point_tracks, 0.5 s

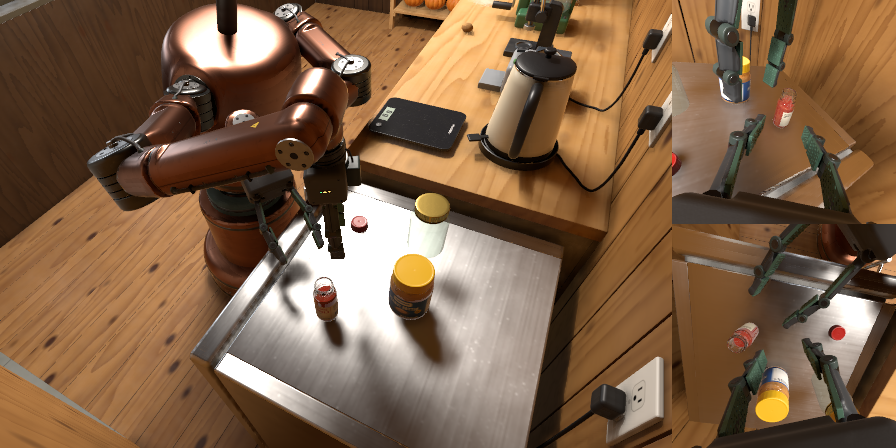R 3 17 733, 11 65 75, 3 -75 66, 64. L -71 42 780, 44 87 -23, -88 38 -27, 65. Camera 704, -5 -65 -76
0: (328.5, 184.1, 0.643)
1: (335.9, 250.9, 0.705)
2: (336.9, 215.1, 0.760)
10: (272.4, 191.8, 0.807)
11: (277.4, 253.7, 0.768)
12: (317.8, 236.1, 0.792)

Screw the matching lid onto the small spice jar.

0: (355.7, 164.3, 0.763)
1: (361.3, 222.4, 0.826)
2: (352.2, 194.1, 0.881)
10: (272.2, 191.8, 0.807)
11: (277.1, 253.8, 0.768)
12: (317.5, 236.2, 0.791)
